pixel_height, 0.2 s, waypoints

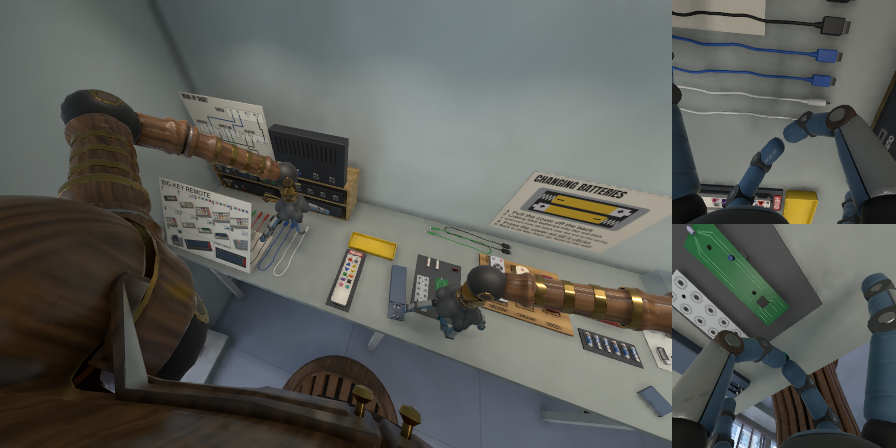R 352 780 215, 0 100 0, -22 -1 -98, 1, tips 0 -11 162, 122 0 174, 0 10 162, -121 0 174. L -167 760 579, 0 100 -1, -50 1 87, 7, tips 0 13 163, 146 0 158, 0 -13 163, -146 0 158. Base. Head 20 52. Camera 839, 0 79 62, 100 0 0

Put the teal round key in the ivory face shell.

R411306058501495499499t500503498i500500500m500496497r500500500 L296227079500500499501t500500500i499500501m500500500r501500501 B500500500 E499500
